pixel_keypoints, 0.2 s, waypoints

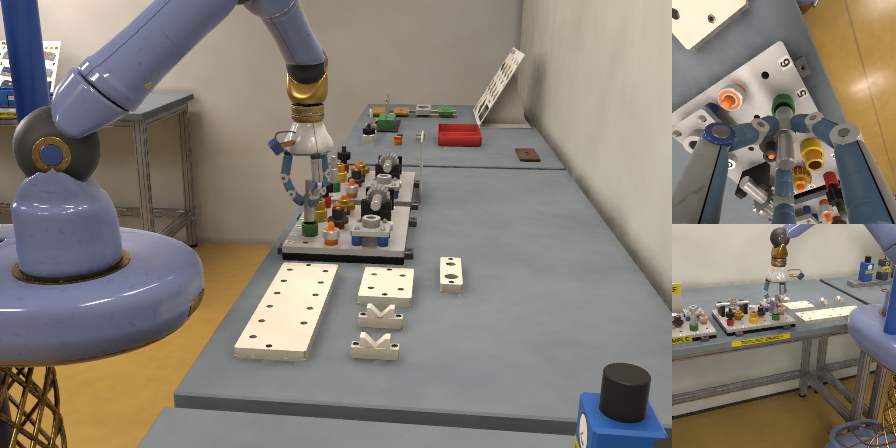R -51 -49 1365, 0 95 31, -37 -29 88, 15, tips 0 -15 145, 14 8 146, -14 8 146. Base. Camera 446, -1 -95 -30

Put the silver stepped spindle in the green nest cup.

R472368500475464505471460495t500514492i475489485m524490486 B500500500
